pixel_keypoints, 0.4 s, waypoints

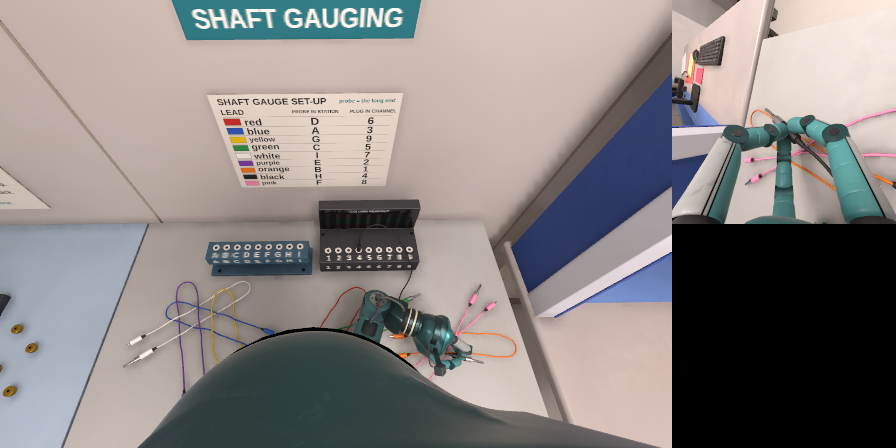R 296 314 748, 71 60 38, -60 23 77, 4, tips 0 -4 147, 12 7 152, -12 7 152. Base. Camera 1728, 0 -56 -83

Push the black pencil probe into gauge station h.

R587651474617682497610679491t500503498i483490490m517490489 B500500500
